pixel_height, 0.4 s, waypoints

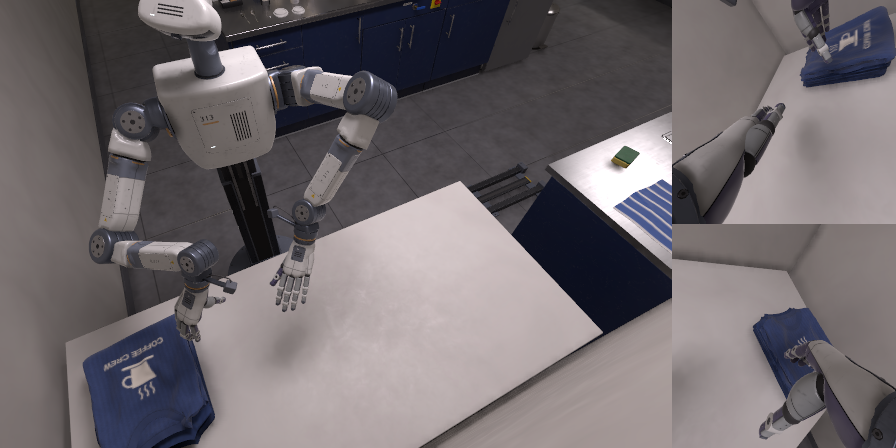R -348 951 371, 9 98 15, -50 18 -85, 96, tips 15 -12 123, 21 106 124, 4 106 125, -12 107 121, -28 104 102. L -119 950 494, 0 100 0, 31 1 95, 30, tips 56 -104 75, 27 -143 97, 4 -153 102, -18 -145 98, -40 -124 84. Base. Camera 1183, 0 81 59, 100 0 0

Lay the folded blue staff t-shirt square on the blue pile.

done
